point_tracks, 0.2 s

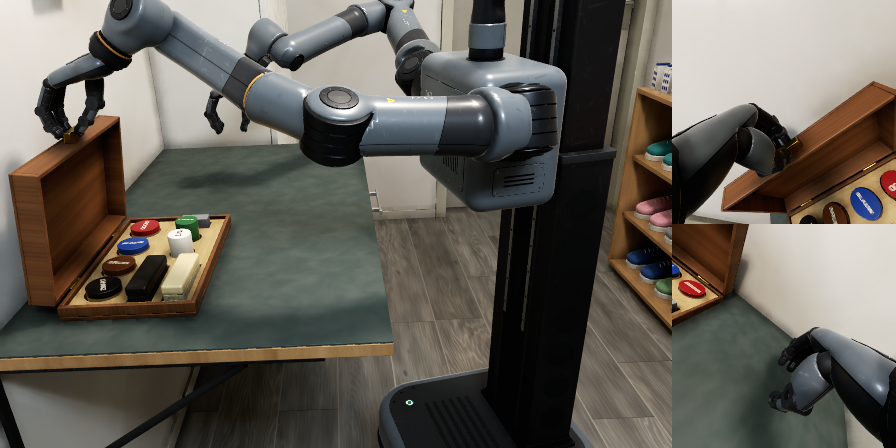R -249 -232 1367, 4 91 41, -100 4 0, 41, tips 16 18 123, 26 75 124, 6 75 125, -15 76 121. L -426 -158 952, -13 90 41, 99 12 7, 7, tips 17 -46 120, 26 -69 124, 6 -70 124, -14 -67 121. Base. Camera 1296, -4 -91 -41
0: (223.7, 73.9, 1.317)
1: (242.8, 124.7, 1.367)
2: (217.0, 125.9, 1.367)
3: (0.016, 0.018, 0.123)
4: (0.026, 0.075, 0.124)
5: (0.006, 0.075, 0.125)
6: (-0.015, 0.076, 0.121)
10: (73.7, 53.2, 0.903)
11: (85.7, 128.6, 0.953)
12: (69.2, 126.5, 0.951)
13: (0.017, -0.046, 0.120)
14: (0.026, -0.069, 0.124)
15: (0.006, -0.070, 0.124)
16: (-0.014, -0.067, 0.121)
base: (0.000, 0.000, 0.000)

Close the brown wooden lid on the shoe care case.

0: (224.0, 73.7, 1.317)
1: (243.0, 124.6, 1.366)
2: (217.3, 125.7, 1.367)
5: (0.006, 0.075, 0.124)
6: (-0.015, 0.075, 0.121)
10: (84.2, 54.7, 0.904)
11: (89.7, 129.4, 0.953)
12: (77.3, 127.2, 0.951)
13: (0.020, -0.061, 0.113)
14: (0.025, -0.057, 0.121)
15: (0.006, -0.064, 0.122)
